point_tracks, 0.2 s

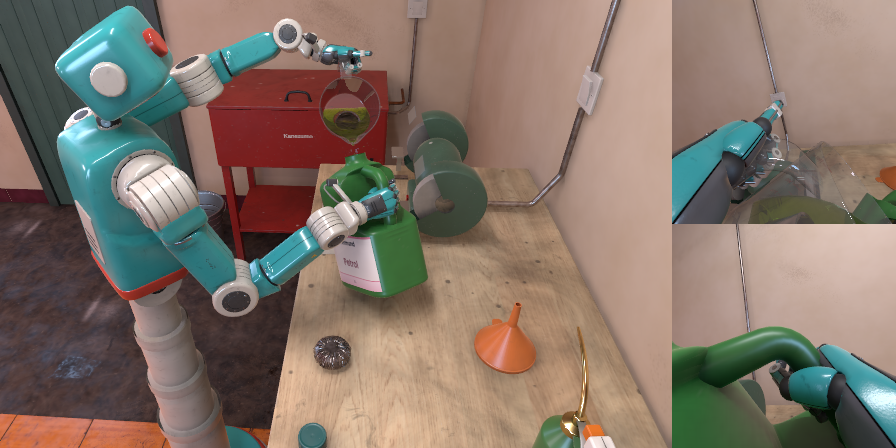R 109 -70 927, 45 -36 82, 81 -22 -54, 0, tips 24 43 67, 13 23 47, 4 22 47, -6 19 44, -14 19 43. L 46 -290 952, 49 87 -3, -86 48 -19, 0, tips 42 -63 52, 14 -25 42, 3 -25 40, -8 -25 38, -19 -29 37. Camera 1657, -1 -80 -60
0: (366.8, 207.5, 0.829)
1: (386.8, 188.3, 0.932)
2: (395.8, 185.6, 0.921)
3: (0.024, 0.043, 0.067)
4: (0.013, 0.023, 0.047)
5: (0.004, 0.022, 0.047)
6: (-0.006, 0.019, 0.044)
7: (-0.014, 0.019, 0.043)
10: (328.6, 26.3, 0.956)
11: (354.0, 80.0, 0.950)
12: (362.5, 75.8, 0.954)
13: (0.042, -0.063, 0.052)
14: (0.014, -0.025, 0.042)
15: (0.003, -0.025, 0.040)
16: (-0.008, -0.025, 0.038)
17: (-0.019, -0.029, 0.037)

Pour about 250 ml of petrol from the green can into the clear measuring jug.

0: (366.8, 206.6, 0.827)
1: (386.7, 187.9, 0.931)
2: (395.7, 185.2, 0.920)
3: (0.022, 0.047, 0.065)
4: (0.015, 0.030, 0.035)
5: (0.004, 0.029, 0.038)
6: (-0.006, 0.027, 0.034)
7: (-0.014, 0.028, 0.029)
10: (328.3, 25.7, 0.955)
11: (353.5, 79.6, 0.950)
12: (362.0, 75.4, 0.954)
13: (0.042, -0.063, 0.053)
14: (0.015, -0.027, 0.039)
15: (0.003, -0.027, 0.036)
16: (-0.008, -0.027, 0.035)
17: (-0.019, -0.029, 0.036)
